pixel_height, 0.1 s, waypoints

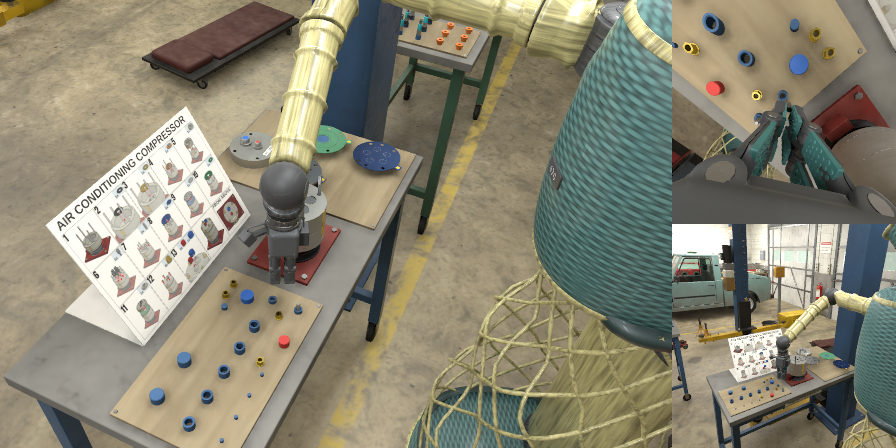R -47 913 798, -1 100 -1, -11 1 99, 7. Camera 991, 5 69 72, 100 -7 0

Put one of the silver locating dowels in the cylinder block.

R282245132500560499493
